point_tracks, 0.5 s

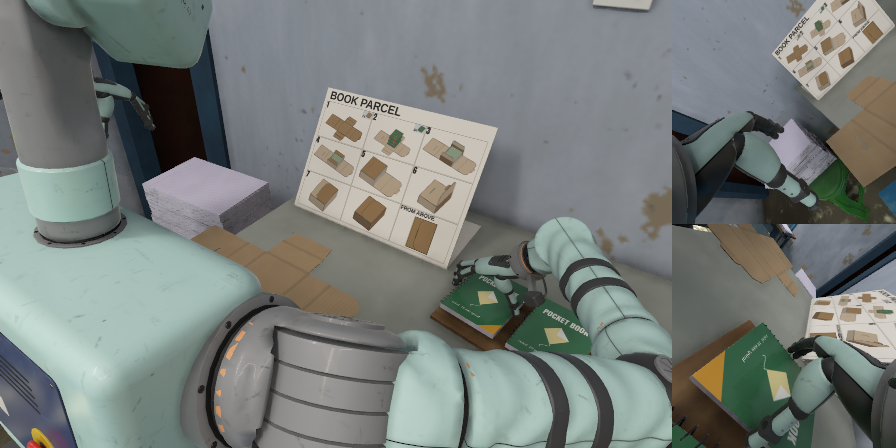R 273 135 813, 5 77 64, -71 -42 56, 81, tips 13 -23 96, 18 97 99, 3 97 100. L -385 -167 811, 0 82 58, -56 48 -68, 81, tips 13 10 103, 18 -89 104, 3 -89 105. Base. Camera 1433, 0 -82 -58
0: (494.4, 248.5, 0.737)
1: (508.1, 310.6, 0.785)
2: (459.0, 282.7, 0.841)
3: (0.013, -0.023, 0.096)
4: (0.018, 0.097, 0.099)
5: (0.003, 0.097, 0.100)
10: (106.2, 65.8, 0.742)
11: (100.9, 142.1, 0.777)
12: (149.0, 123.4, 0.845)
13: (0.013, 0.010, 0.103)
14: (0.018, -0.089, 0.104)
15: (0.003, -0.089, 0.105)
base: (0.000, 0.000, 0.000)

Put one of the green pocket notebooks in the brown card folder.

0: (496.2, 240.3, 0.721)
1: (510.1, 304.2, 0.769)
2: (459.9, 276.2, 0.826)
3: (0.013, -0.008, 0.102)
4: (0.018, 0.083, 0.104)
5: (0.003, 0.091, 0.102)
10: (106.5, 65.8, 0.742)
11: (101.2, 142.1, 0.777)
12: (149.3, 123.4, 0.846)
